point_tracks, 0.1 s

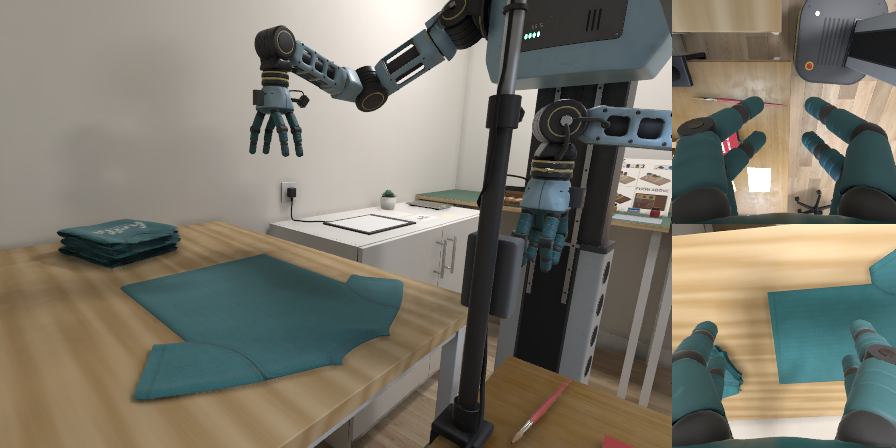R -138 -169 838, -4 98 21, 69 18 -71, 112, tips 19 -66 131, 19 66 131, -19 66 131, -19 -66 131. L 343 57 626, -3 98 21, 68 -13 72, 34, tips 19 25 131, 19 -25 131, -19 -25 131, -19 26 131. Base. Camera 1114, 4 -98 -21
0: (274.2, 92.9, 0.813)
1: (258.4, 147.6, 0.884)
2: (291.6, 149.6, 0.791)
3: (0.019, -0.066, 0.131)
4: (0.019, 0.066, 0.131)
5: (-0.019, 0.066, 0.131)
6: (-0.019, -0.066, 0.131)
10: (547.8, 185.9, 0.600)
11: (541.6, 253.5, 0.645)
12: (532.3, 259.8, 0.606)
13: (0.019, 0.025, 0.131)
14: (0.019, -0.025, 0.131)
15: (-0.019, -0.025, 0.131)
16: (-0.019, 0.026, 0.131)
base: (0.000, 0.000, 0.000)

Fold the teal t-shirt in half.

0: (274.2, 92.9, 0.812)
1: (258.4, 147.6, 0.884)
2: (291.5, 149.6, 0.791)
10: (548.2, 186.0, 0.600)
11: (541.8, 253.6, 0.645)
12: (532.6, 260.0, 0.606)
13: (0.019, 0.025, 0.132)
16: (-0.019, 0.025, 0.131)
base: (0.008, -0.046, 0.000)
